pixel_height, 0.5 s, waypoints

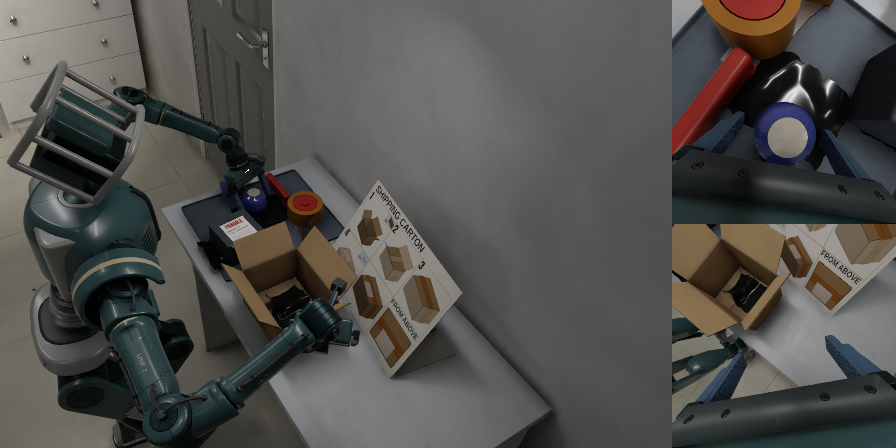R 33 1068 763, 7 88 46, 99 0 -14, 110. L -185 1295 1426, 34 91 -25, -59 0 -81, 106. Base. Camera 1327, 4 70 72, 100 -5 0

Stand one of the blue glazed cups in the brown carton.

R324335260 L253200032500499500486 B499500500
